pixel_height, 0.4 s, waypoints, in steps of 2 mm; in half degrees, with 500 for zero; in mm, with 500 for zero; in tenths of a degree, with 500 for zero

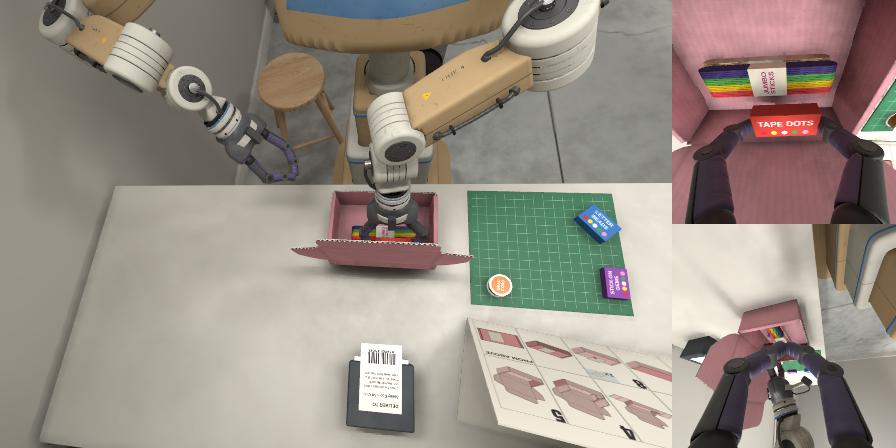R -181 603 332, 51 83 -23, 43 -1 90, 0, tips 0 -4 146, 0 7 147. L 13 703 201, -2 95 -31, 100 0 -7, 69, tips 0 45 146, 0 -40 146. Base. Camera 1573, -14 93 34, 99 15 0

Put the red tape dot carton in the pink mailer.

R290173485t500511494i500481491 L392250418500500500485t500485499i500522497 B500500500
